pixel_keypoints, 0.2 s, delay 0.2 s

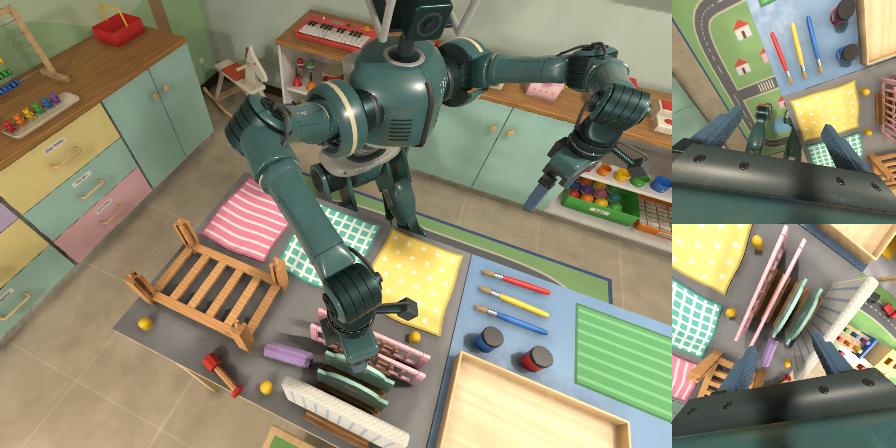R 25 210 606, 2 59 81, 32 76 -56, 75. L 446 -65 718, -4 59 81, -84 43 -35, 110. Base. Camera 846, 4 -59 -81

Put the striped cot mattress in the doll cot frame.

R501675492505672491508750488 L746387500 B500500500
